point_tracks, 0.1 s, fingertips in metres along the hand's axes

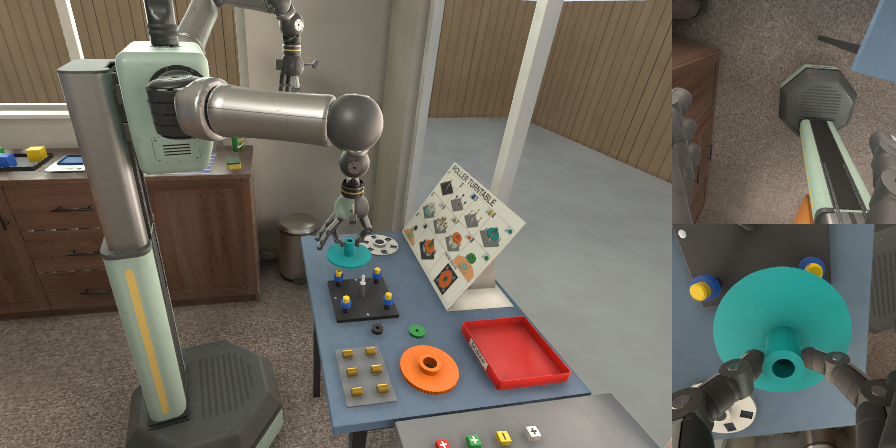R 37 49 1095, -4 87 49, -100 1 -9, 24, tips 0 -22 144, 23 84 142, 0 19 146, -23 87 141. L -149 -420 1329, -4 88 48, 34 47 -82, 126, tips 0 76 145, 23 -74 147, 0 -74 147, -23 -74 147. Base. Camera 696, 4 -87 -48
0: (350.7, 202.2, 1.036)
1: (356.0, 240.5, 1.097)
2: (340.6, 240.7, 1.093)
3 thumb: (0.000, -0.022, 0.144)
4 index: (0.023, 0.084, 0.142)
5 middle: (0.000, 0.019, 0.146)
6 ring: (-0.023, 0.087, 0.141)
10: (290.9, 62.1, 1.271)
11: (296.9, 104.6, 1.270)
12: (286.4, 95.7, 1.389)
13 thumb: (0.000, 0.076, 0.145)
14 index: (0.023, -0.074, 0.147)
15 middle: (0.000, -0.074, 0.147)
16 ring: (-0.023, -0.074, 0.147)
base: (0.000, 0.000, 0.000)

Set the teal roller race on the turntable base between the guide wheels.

0: (358.5, 202.3, 0.986)
1: (360.8, 242.5, 1.045)
2: (350.2, 242.9, 1.041)
3 thumb: (0.000, -0.008, 0.140)
4 index: (0.023, 0.078, 0.145)
5 middle: (0.000, -0.003, 0.137)
6 ring: (-0.023, 0.086, 0.142)
10: (290.8, 61.8, 1.271)
11: (296.9, 104.3, 1.269)
12: (286.4, 95.3, 1.389)
